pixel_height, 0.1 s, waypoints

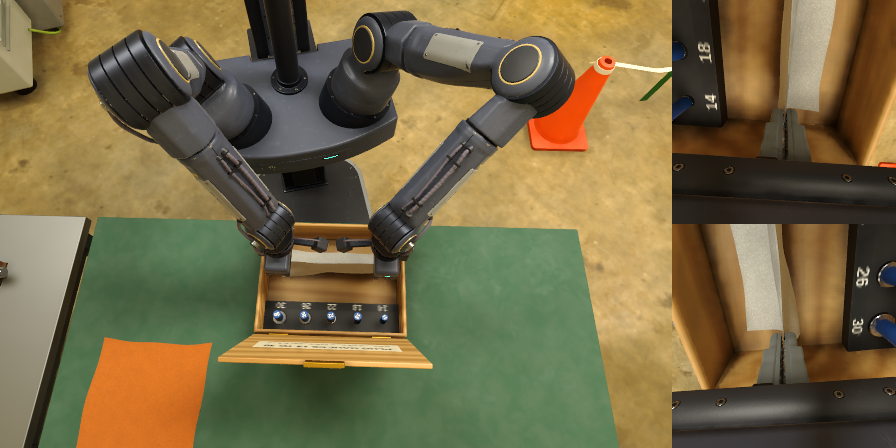R -121 916 280, 0 100 1, -5 1 -100, 2. L 94 917 272, 0 100 0, 4 0 100, 2. Base. Camera 1002, -1 93 37, 100 1 0

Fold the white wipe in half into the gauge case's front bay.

R285274053500501500501 L379278053499502500501 B500500500
